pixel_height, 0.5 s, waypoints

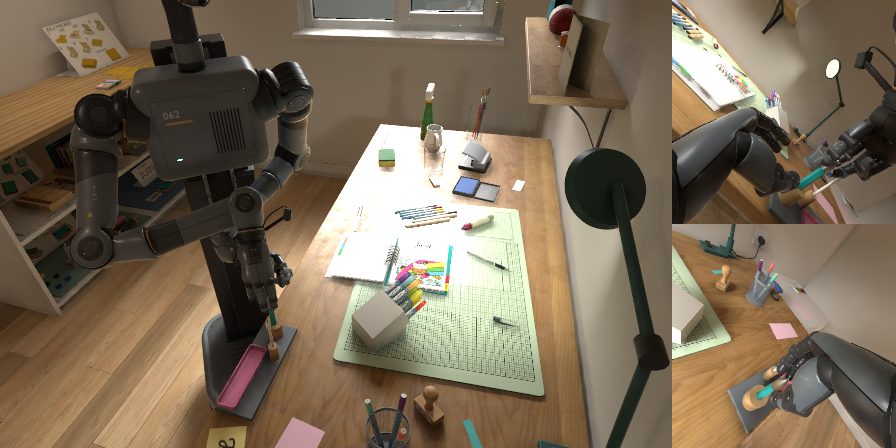R -188 727 715, 1 100 -1, 18 -1 -98, 26, tips 17 26 124, 25 68 125, 6 68 125, -13 40 66. L -204 773 818, 21 1 -98, -98 1 -21, 40, tips 17 -19 123, 26 -75 125, 6 -75 124, -13 -40 67. Base. Camera 863, -3 59 81, 100 5 0

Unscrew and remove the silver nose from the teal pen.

R268297136500500500483t500508500i500490500m500490500r500500500 L269280091500500499499t500501500i500500500m500500500r500500500 B500500500
